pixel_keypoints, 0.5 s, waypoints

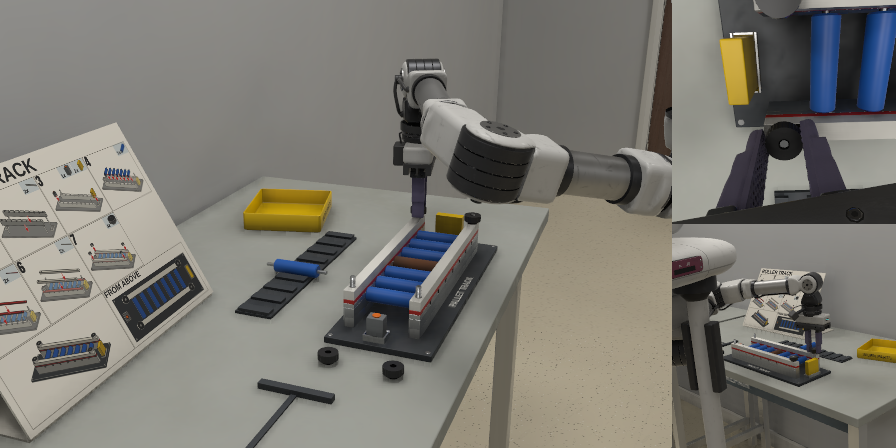R 145 -30 1411, 1 94 34, -19 34 -92, 27. Base. Camera 1354, -1 -94 -34

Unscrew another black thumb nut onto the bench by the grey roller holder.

R584372499572469490591475508 B500500500
